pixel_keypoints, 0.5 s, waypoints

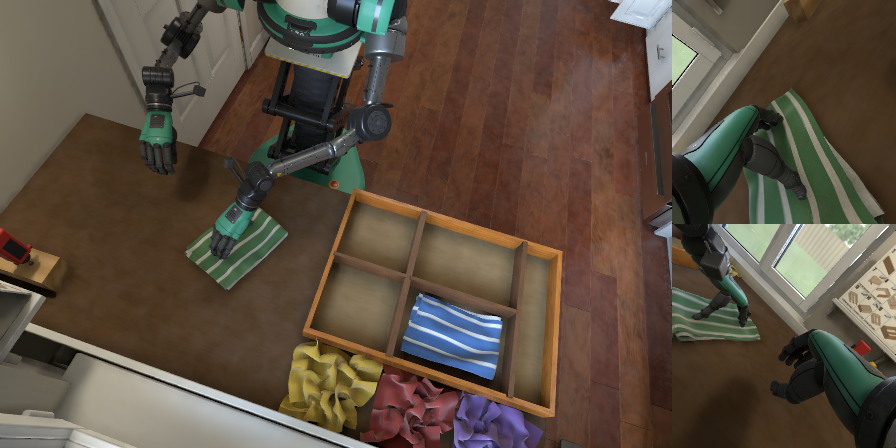R -438 -158 1086, -5 75 66, 6 66 -74, 34, tips 15 22 125, 21 72 125, 4 72 125, -13 72 121, -27 74 109. L -285 33 1119, -9 49 87, 69 -59 41, 96, tips 14 16 121, 21 -107 124, 4 -108 125, -13 -107 122, -28 -104 102. Base. Camera 1764, 7 -47 -88

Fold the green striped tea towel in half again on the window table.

R325349500338403497334418503t500499500i500501500m500501500r500500500l500500500 L398463524422485517384509529t501500500i500501500m501507501r500501500l500500501 B500500500
